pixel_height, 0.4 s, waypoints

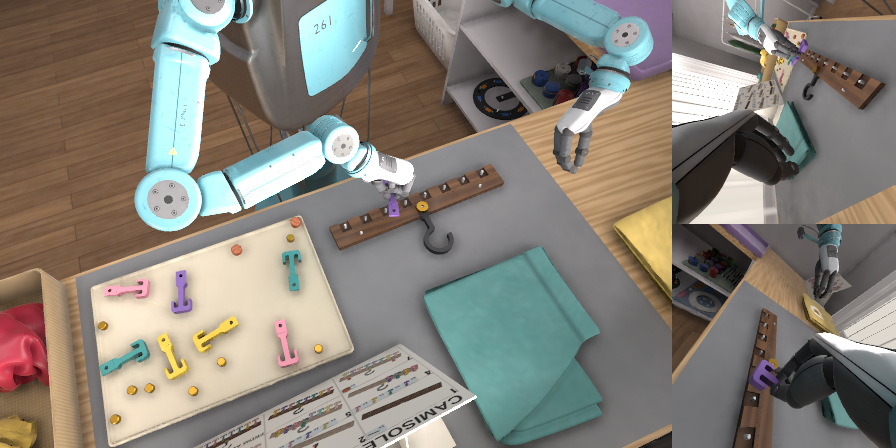R 79 798 517, 3 100 -1, 100 -3 -3, 0, tips 15 38 124, 16 56 125, 6 45 63. L 422 734 539, 18 86 -47, 86 10 51, 10, tips 15 -34 124, 21 -59 125, 4 -59 125. Base. Camera 880, -4 87 49, 100 5 0

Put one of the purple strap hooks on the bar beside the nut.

R411176064501470499500t503521491i504479491m500500500 L572161147500500500501t500500500i500500500m500500500
